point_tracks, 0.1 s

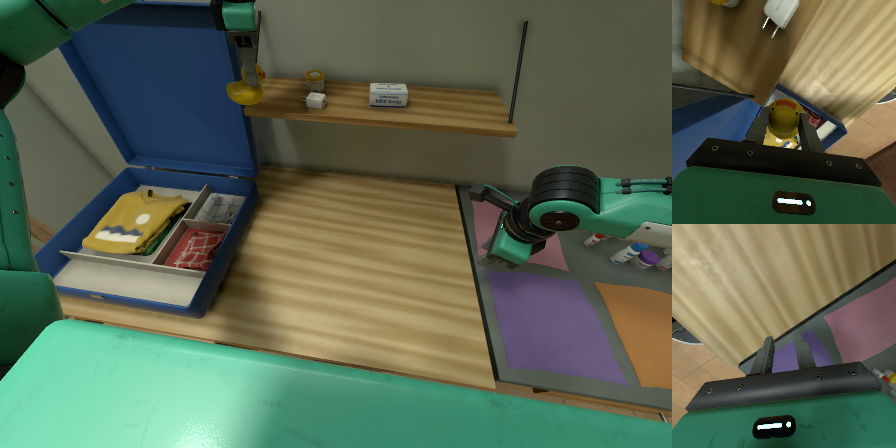R 322 63 531, 3 47 88, 51 -76 40, 30. L -172 -311 508, -10 51 85, 19 85 -49, 42. Base. Head 9 52. Camera 648, 0 -62 -79
0: (520.7, 226.8, 0.426)
1: (482.1, 262.1, 0.521)
2: (488.3, 243.3, 0.541)
10: (236.8, -4.6, 0.406)
11: (251.3, 79.8, 0.493)
12: (250.5, 63.2, 0.523)
base: (0.000, 0.000, 0.000)
head: (0.152, 0.899)

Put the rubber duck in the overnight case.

0: (520.7, 226.9, 0.425)
1: (482.0, 262.2, 0.521)
2: (488.3, 243.4, 0.541)
10: (217.1, 14.1, 0.400)
11: (235.6, 96.0, 0.487)
12: (236.6, 79.3, 0.517)
head: (0.149, 0.899)
